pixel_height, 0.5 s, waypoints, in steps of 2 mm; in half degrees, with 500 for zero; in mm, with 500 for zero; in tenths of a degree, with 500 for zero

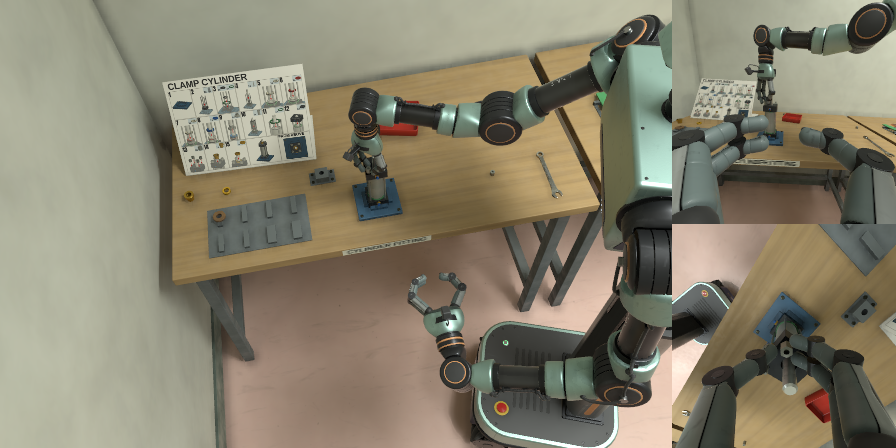R -23 1274 1005, 1 100 1, -76 0 65, 14, tips 0 -16 146, 12 14 146, -12 15 147. L 112 1237 651, -17 -11 98, 99 0 17, 29, tips 0 24 129, 12 -23 131, -12 -23 131. Base. Camera 2317, -7 84 54, 100 9 0

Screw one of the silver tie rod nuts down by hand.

R368166522500403500501t500501500i500500500m500500500 L431274540500500500499t500500500i500501500m500500500 B500500500
